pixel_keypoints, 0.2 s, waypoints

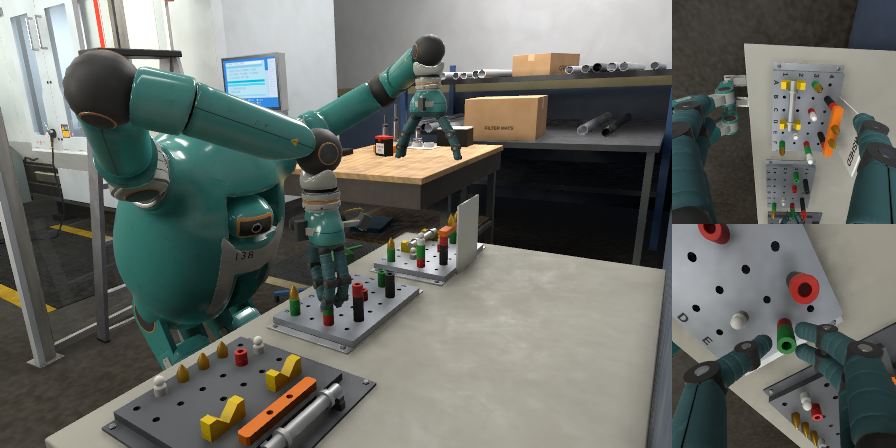R -15 118 791, 5 97 24, 42 20 -88, 21, tips 0 -20 145, 12 18 146, -12 18 147. L 224 -173 1174, 5 96 27, 81 12 -57, 126, tips 0 75 145, 12 -74 147, -12 -74 147. Base. Camera 390, -4 -96 -27

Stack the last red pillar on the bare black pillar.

R485493497484592500495606494t500500500i500500500m500501500 L591317499619394499564391500 B500500500
